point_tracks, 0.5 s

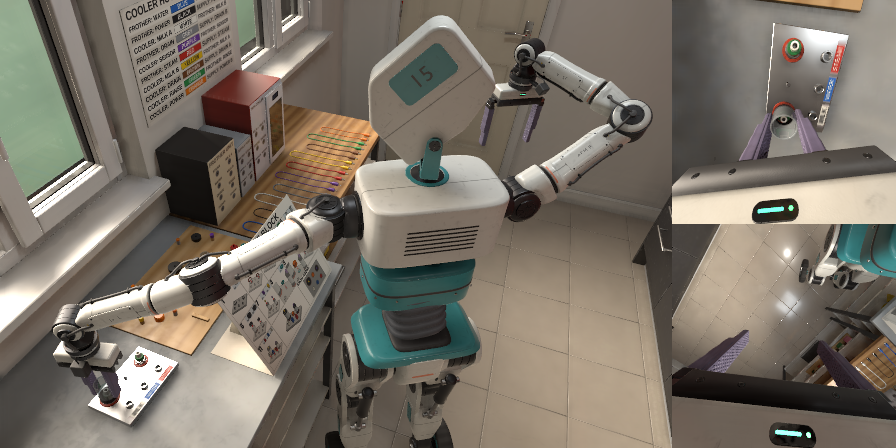R 497 -251 1453, -3 76 65, -98 10 -16, 128. L -559 402 1199, -3 76 65, 99 9 -7, 41. Base. Camera 1156, 3 -76 -65
0: (514.6, 100.2, 1.375)
1: (526.9, 135.9, 1.465)
2: (480.4, 139.6, 1.441)
10: (90.3, 359.8, 1.121)
11: (116.9, 390.0, 1.197)
12: (92.8, 387.1, 1.201)
base: (0.000, 0.000, 0.000)

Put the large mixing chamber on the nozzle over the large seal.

0: (514.6, 100.2, 1.375)
1: (526.9, 135.8, 1.465)
2: (480.4, 139.6, 1.441)
10: (91.3, 359.7, 1.123)
11: (110.6, 395.3, 1.187)
12: (100.7, 381.8, 1.214)
